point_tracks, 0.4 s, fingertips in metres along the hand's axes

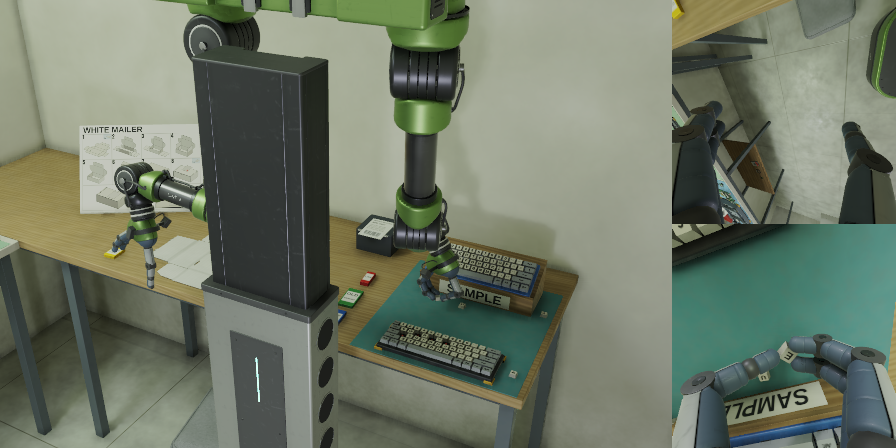R 275 202 1956, -2 88 47, -78 -31 55, 9, tips 0 -13 128, 12 13 131, -12 14 131. L -514 103 1866, -33 76 55, 67 60 -44, 126, tips 0 75 145, 12 -74 147, -12 -74 147. Base. Camera 1933, 0 -89 -47
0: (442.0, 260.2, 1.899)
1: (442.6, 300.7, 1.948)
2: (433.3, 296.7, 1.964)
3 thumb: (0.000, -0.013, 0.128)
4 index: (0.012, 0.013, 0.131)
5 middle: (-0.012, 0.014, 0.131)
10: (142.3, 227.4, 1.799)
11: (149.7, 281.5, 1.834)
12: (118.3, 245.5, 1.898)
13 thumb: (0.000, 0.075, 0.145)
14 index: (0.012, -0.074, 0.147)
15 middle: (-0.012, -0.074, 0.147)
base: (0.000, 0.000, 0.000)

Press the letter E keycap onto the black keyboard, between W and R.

0: (432.4, 274.5, 1.836)
1: (431.2, 314.4, 1.891)
2: (423.5, 313.6, 1.893)
3 thumb: (0.000, -0.012, 0.128)
4 index: (0.012, 0.011, 0.129)
5 middle: (-0.012, 0.010, 0.128)
10: (142.3, 227.4, 1.799)
11: (149.6, 281.5, 1.834)
12: (118.2, 245.6, 1.898)
